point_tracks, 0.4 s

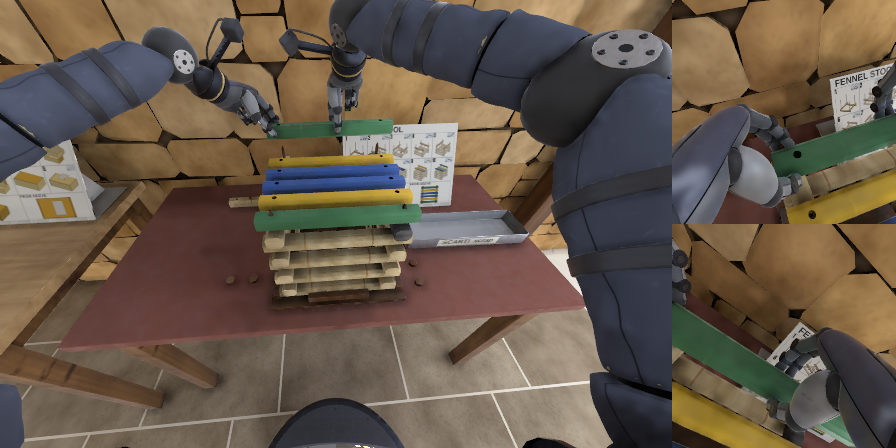R 1 -244 553, 0 71 71, -8 -71 70, 29, tips 15 26 124, 23 69 125, 7 69 125, -10 41 57, -21 41 51. L -154 -233 547, 52 57 63, 8 70 -70, 28, tips 15 -26 124, 24 -69 125, 6 -69 126, -10 -42 57, -22 -42 51. Base. Head -1 45. Camera 567, 0 -71 -71
0: (335.8, 65.6, 0.468)
1: (336.5, 128.0, 0.536)
2: (334.8, 120.3, 0.571)
3: (0.015, 0.026, 0.124)
4: (0.023, 0.069, 0.125)
5: (0.007, 0.069, 0.125)
6: (-0.010, 0.041, 0.057)
7: (-0.021, 0.041, 0.051)
10: (231.9, 79.5, 0.471)
11: (270.8, 131.5, 0.530)
12: (273.1, 123.5, 0.564)
13: (0.015, -0.026, 0.124)
14: (0.024, -0.069, 0.125)
15: (0.006, -0.069, 0.126)
16: (-0.010, -0.042, 0.057)
17: (-0.022, -0.042, 0.051)
base: (0.000, 0.000, 0.000)
head: (-0.016, 0.786)

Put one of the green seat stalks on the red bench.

0: (335.8, 65.7, 0.469)
1: (336.2, 126.9, 0.542)
2: (335.1, 121.5, 0.566)
3: (0.017, 0.049, 0.117)
4: (0.022, 0.058, 0.122)
5: (0.006, 0.059, 0.121)
6: (-0.011, 0.042, 0.057)
10: (231.5, 79.3, 0.471)
11: (270.3, 131.7, 0.529)
12: (272.8, 123.1, 0.565)
13: (0.015, -0.023, 0.124)
14: (0.024, -0.071, 0.125)
15: (0.006, -0.072, 0.126)
16: (-0.010, -0.042, 0.056)
